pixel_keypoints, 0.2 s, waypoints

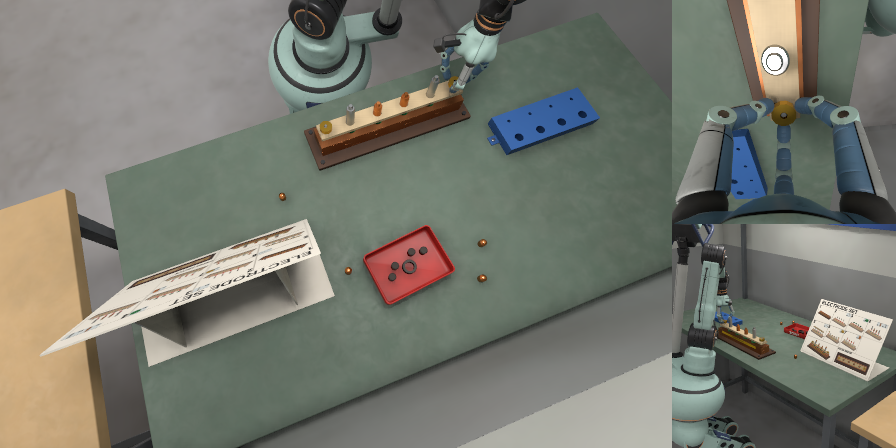R 287 -344 800, -8 33 94, 27 -90 34, 29, tips 0 -22 147, 20 11 147, -20 11 146. Base. Camera 760, -2 -30 -95

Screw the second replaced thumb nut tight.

R641223506616296506618276503t500503500i496497500m504498500 B500500500
